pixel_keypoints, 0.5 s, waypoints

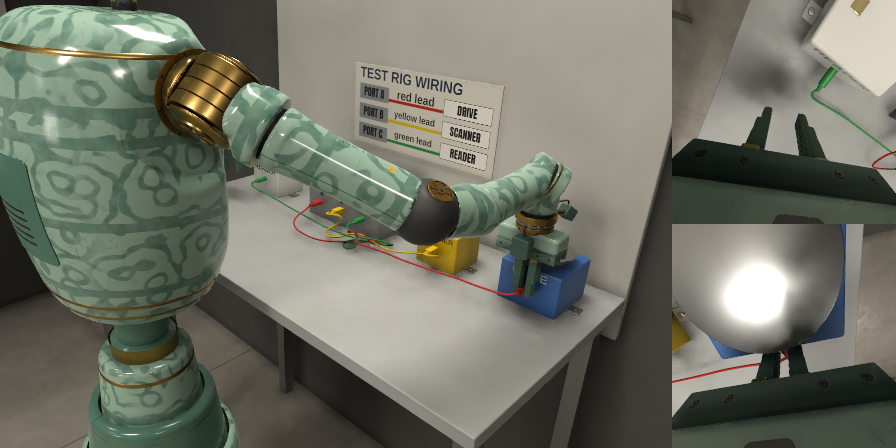R 343 116 1032, -1 91 42, 70 31 -65, 12. L -276 -155 1502, -2 91 42, 90 20 -39, 34. Base. Camera 584, 1 -91 -42

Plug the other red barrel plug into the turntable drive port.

R696503499673584506699601492 L393346500 B500500500
